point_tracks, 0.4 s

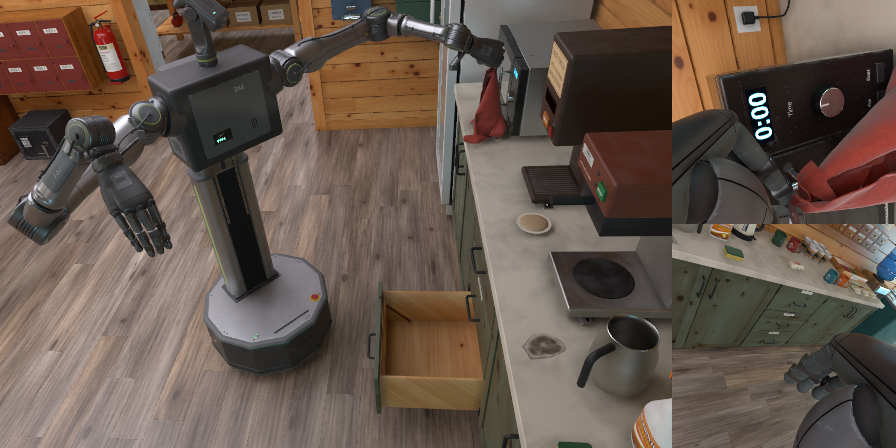R -421 15 1139, 9 77 63, 63 44 -64, 114, tips 18 -13 147, 25 124 148, 5 125 149, -15 125 145, -33 123 122. L 602 -616 1917, 37 -8 93, -88 -35 32, 0, tips 19 -47 149, 22 -64 150, 8 -53 74, -12 -51 67, -26 -50 61. Camera 1947, -10 -77 -63
0: (133.3, 186.9, 1.064)
1: (140.5, 216.9, 1.182)
2: (163.5, 243.4, 1.096)
3: (0.018, -0.013, 0.147)
4: (0.025, 0.124, 0.148)
5: (0.005, 0.125, 0.149)
6: (-0.015, 0.125, 0.145)
7: (-0.033, 0.123, 0.122)
10: (488.2, 56.1, 1.806)
11: (488.4, 62.7, 1.920)
12: (493.4, 64.0, 1.913)
13: (0.019, -0.047, 0.149)
14: (0.022, -0.064, 0.150)
15: (0.008, -0.053, 0.074)
16: (-0.012, -0.051, 0.067)
17: (-0.026, -0.050, 0.061)

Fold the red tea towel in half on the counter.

0: (133.4, 186.8, 1.064)
1: (140.6, 216.8, 1.182)
2: (163.6, 243.3, 1.096)
10: (488.3, 56.1, 1.805)
11: (488.4, 62.7, 1.920)
12: (493.5, 64.0, 1.913)
13: (0.019, -0.063, 0.143)
14: (0.023, -0.046, 0.144)
15: (0.008, -0.053, 0.075)
17: (-0.025, -0.049, 0.061)
